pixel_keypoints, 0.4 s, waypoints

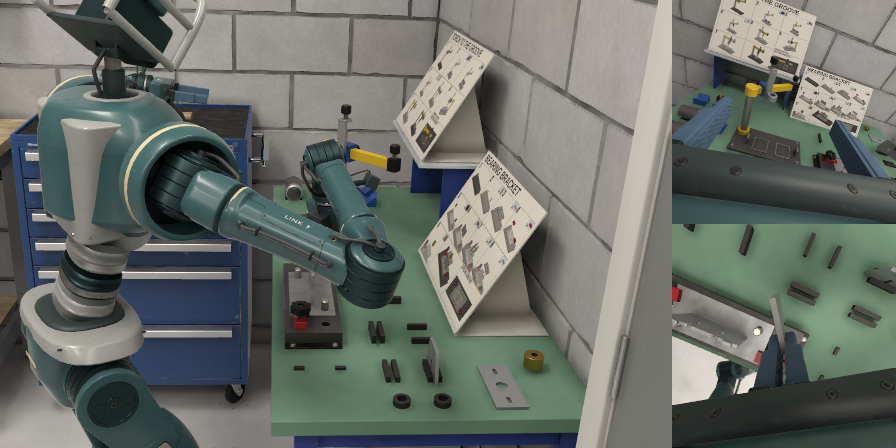R 15 64 1446, 17 85 50, 65 29 -70, 5. L -317 -306 1832, 98 11 16, 13 29 -95, 110. Base. Camera 750, 4 -93 -36

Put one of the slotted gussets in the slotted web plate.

R455438578472514566474519567 L316297500366313500368303500 B500500500
